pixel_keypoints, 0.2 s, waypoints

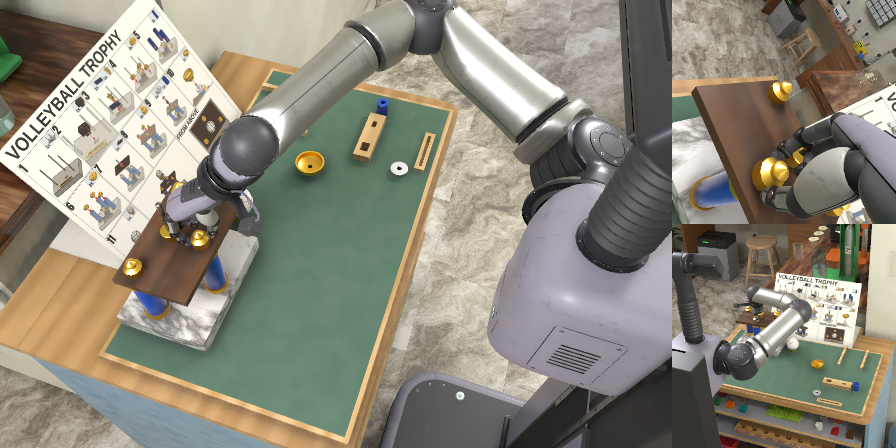R -199 19 819, 1 56 83, -100 4 -2, 8, tips 6 24 105, 17 54 106, 6 36 59, -8 35 53. Base. Camera 866, -1 -56 -83

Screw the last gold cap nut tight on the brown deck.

R343441499374516499352519499t506495500i495504500m500500500r500500499 B500500500
